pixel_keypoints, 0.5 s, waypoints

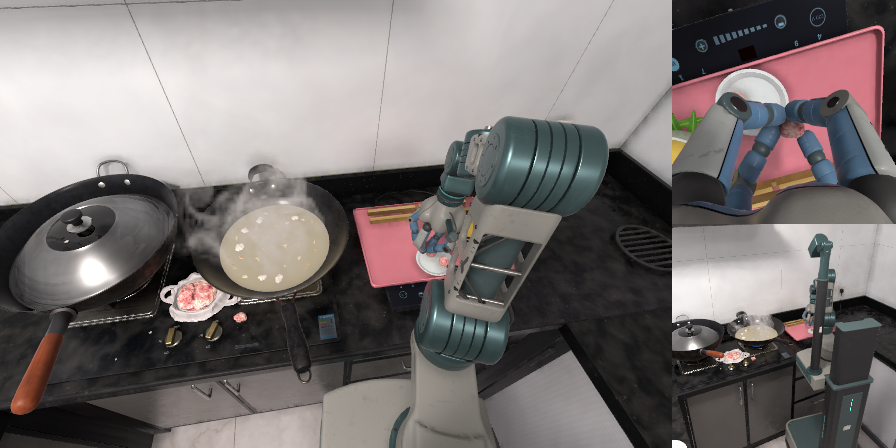R 239 57 780, -9 71 70, -62 -59 52, 25, tips 0 -10 154, 14 0 156, 0 34 156, -17 0 156. Base. Head 2 49. Camera 756, 0 -66 -75

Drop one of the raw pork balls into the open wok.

R547448465542508476534497466t500501500i492500496m500495499r508500497 B500500500 E501500
